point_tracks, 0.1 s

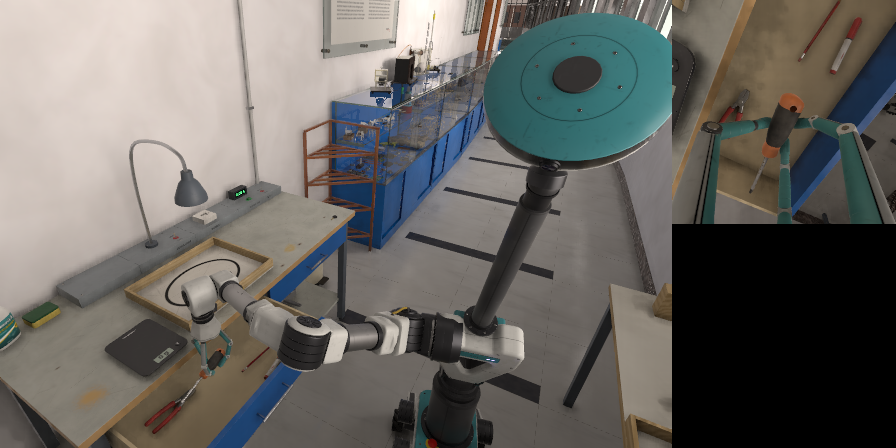R -378 443 1159, -1 88 48, 86 25 -44, 28, tips 0 -26 198, 17 8 198, -14 10 198. Base. Camera 1778, 1 -87 -49
0: (206.9, 337.7, 1.101)
1: (207.3, 362.8, 1.169)
2: (218.5, 369.2, 1.149)
3: (0.000, -0.026, 0.198)
4: (0.017, 0.008, 0.198)
5: (-0.014, 0.010, 0.198)
base: (0.000, 0.000, 0.000)

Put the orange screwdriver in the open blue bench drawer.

0: (209.9, 349.6, 1.124)
1: (211.9, 374.5, 1.189)
2: (219.4, 378.9, 1.175)
3: (-0.001, -0.003, 0.191)
4: (0.014, -0.003, 0.195)
5: (-0.006, -0.009, 0.192)
